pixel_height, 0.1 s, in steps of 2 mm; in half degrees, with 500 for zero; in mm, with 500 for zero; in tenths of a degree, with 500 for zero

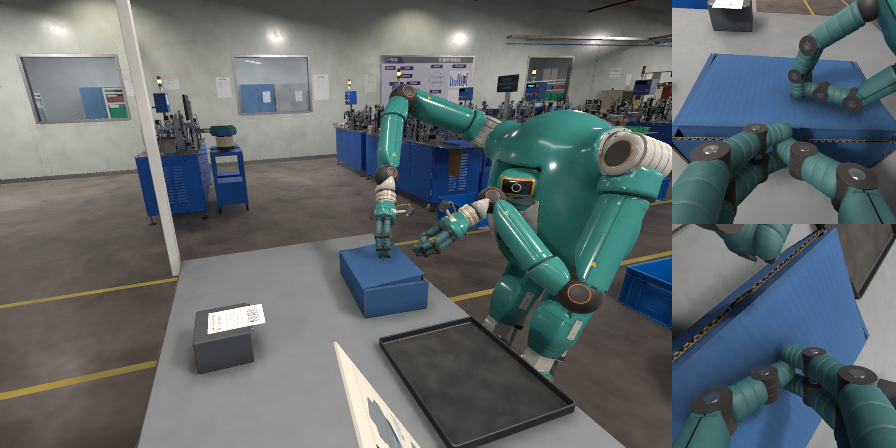R 124 402 899, -8 79 -60, -34 -59 -73, 0, tips 0 0 143, 12 4 146, -12 4 146. L 215 390 887, -84 53 -13, -17 -3 98, 0, tips 0 0 143, 12 -2 144, -12 -1 145. Base. Camera 1304, -1 33 94, 100 3 0

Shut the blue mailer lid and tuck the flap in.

R384252449500500501500t500501500i500496498m500495498 L418248457t500484490i500512494m500514492 B500500500
